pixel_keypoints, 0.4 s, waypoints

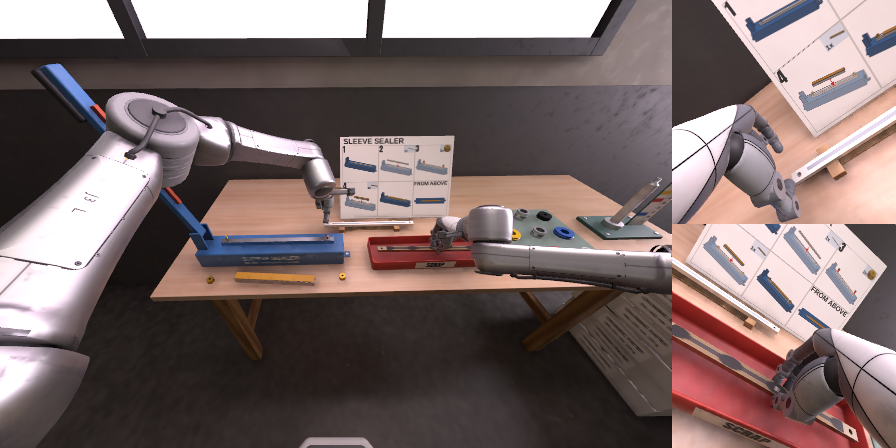R 317 72 699, 0 72 70, 6 -70 71, 10, tips 16 37 134, 27 62 135, 7 63 136, -11 47 60. L -31 -30 791, 0 76 65, 3 65 -76, 24, tips 15 -23 122, 17 -79 123, 7 -47 80, -11 -44 71. Base. Head 0 40. Camera 550, 0 -76 -65

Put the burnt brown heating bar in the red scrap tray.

R612499518599542521597535511t502539481i495482492m498480488r500499500 L489442500t500500500i500500500m500500500r500500499 B500500500
